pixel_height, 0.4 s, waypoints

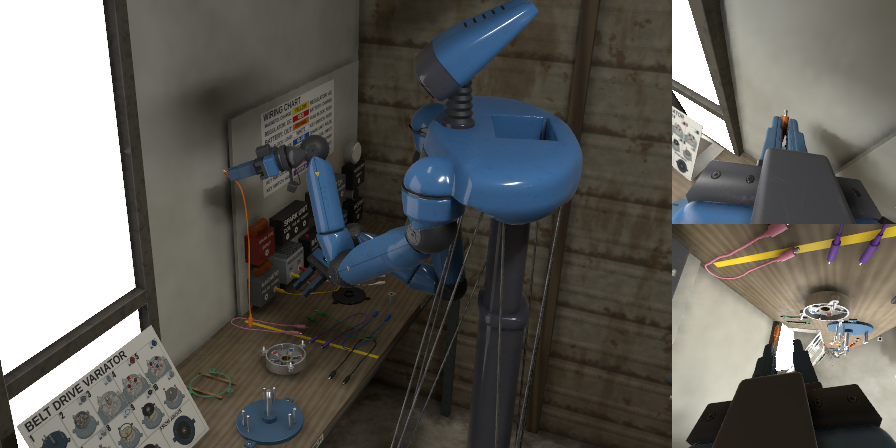R -92 1093 1965, -68 56 -47, 71 34 -62, 26. L -262 704 1881, -95 32 3, 3 0 100, 10. Base. Camera 1256, 0 41 91, 100 -1 0

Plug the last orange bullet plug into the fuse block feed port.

R264313116462529484500 L233173552500500500490 B500500500
